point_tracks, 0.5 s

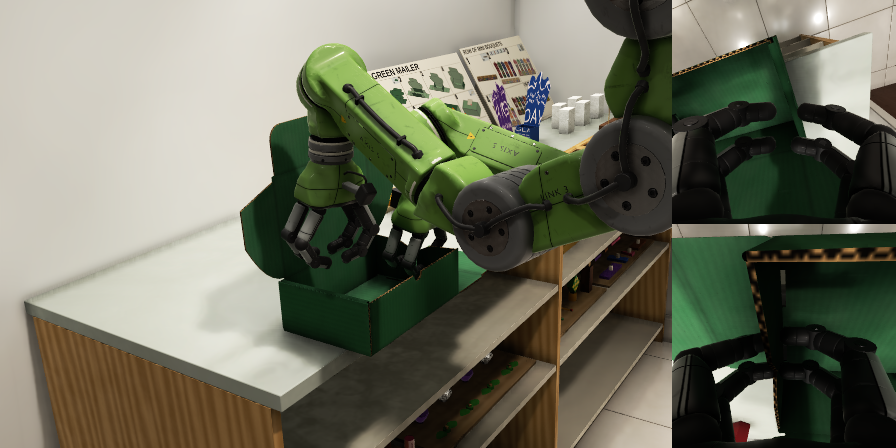R 125 77 1250, -8 87 49, -61 35 -72, 0, tips 16 -10 128, 18 4 128, -18 2 127, -18 -13 128. L -7 53 1044, -1 93 36, -84 19 -51, 17, tips 18 19 130, 18 -15 129, -18 -15 129, -18 15 129. Base. Camera 1297, -7 -95 -31
0: (419.8, 205.8, 1.192)
1: (413.4, 267.1, 1.257)
2: (407.0, 271.8, 1.243)
3: (0.016, -0.010, 0.128)
4: (0.018, 0.004, 0.128)
5: (-0.018, 0.002, 0.127)
6: (-0.018, -0.013, 0.128)
10: (329.9, 178.7, 1.000)
11: (318.3, 264.0, 1.035)
12: (340.8, 258.1, 1.054)
13: (0.018, 0.019, 0.130)
14: (0.018, -0.015, 0.129)
15: (-0.018, -0.015, 0.129)
16: (-0.018, 0.015, 0.129)
base: (0.000, 0.000, 0.000)

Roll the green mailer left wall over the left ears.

0: (420.1, 207.6, 1.192)
1: (414.1, 268.6, 1.258)
2: (407.7, 273.4, 1.244)
3: (0.020, 0.006, 0.115)
4: (0.012, -0.022, 0.102)
5: (-0.024, -0.021, 0.104)
6: (-0.025, 0.013, 0.106)
10: (365.8, 174.5, 0.991)
11: (340.2, 256.3, 1.037)
12: (383.5, 258.1, 1.036)
13: (0.018, 0.027, 0.131)
14: (0.018, -0.028, 0.131)
15: (-0.018, -0.027, 0.131)
16: (-0.018, 0.028, 0.131)
